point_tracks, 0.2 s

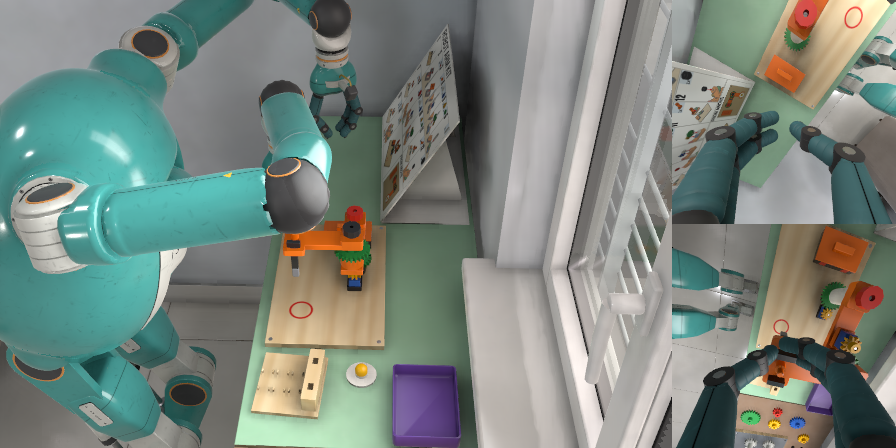R -75 -15 1399, 4 75 66, 96 -21 17, 8, tips 0 -15 146, 12 3 142, -12 19 147. L -2 -185 1537, 3 76 64, -91 29 -30, 11, tips 0 15 145, 12 -14 147, -12 -14 147. Base. Camera 1114, -3 -76 -65
0: (287.1, 160.2, 1.320)
1: (284.9, 216.2, 1.397)
2: (300.5, 212.9, 1.402)
3: (0.000, -0.015, 0.146)
4: (0.012, 0.003, 0.142)
5: (-0.012, 0.019, 0.147)
10: (331.8, 73.1, 1.460)
11: (326.6, 129.9, 1.533)
12: (341.3, 125.8, 1.542)
13: (0.000, 0.015, 0.145)
14: (0.012, -0.014, 0.147)
15: (-0.012, -0.014, 0.147)
base: (0.000, 0.000, 0.000)

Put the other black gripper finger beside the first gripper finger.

0: (287.5, 163.1, 1.324)
1: (287.7, 218.2, 1.401)
2: (298.6, 215.8, 1.405)
3: (0.000, -0.003, 0.141)
5: (-0.012, -0.001, 0.139)
10: (331.8, 73.1, 1.460)
11: (326.5, 130.0, 1.532)
12: (341.5, 125.8, 1.542)
13: (0.000, 0.016, 0.146)
14: (0.012, -0.013, 0.147)
